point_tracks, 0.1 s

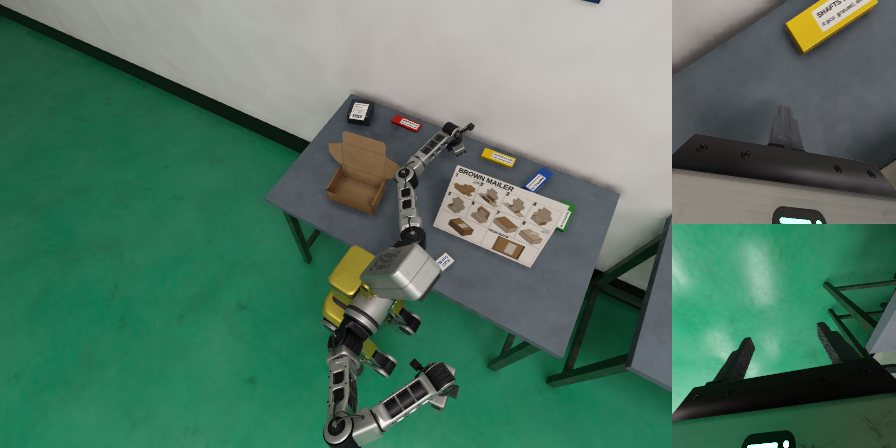R 328 513 1116, 28 54 79, 43 -81 40, 88. L 587 -339 1725, 49 27 83, 23 88 -42, 0. Base. Camera 1459, -9 -48 -87
0: (440.5, 383.2, 1.021)
1: (436.7, 408.8, 1.095)
2: (447.8, 373.8, 1.138)
10: (454.0, 139.4, 1.625)
11: (460.3, 152.8, 1.721)
12: (458.7, 149.4, 1.729)
base: (0.000, 0.000, 0.000)

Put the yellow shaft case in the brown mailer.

0: (440.6, 383.2, 1.021)
1: (436.7, 408.9, 1.094)
2: (447.9, 373.8, 1.138)
10: (458.5, 137.2, 1.619)
11: (467.4, 147.1, 1.712)
12: (465.2, 143.9, 1.720)
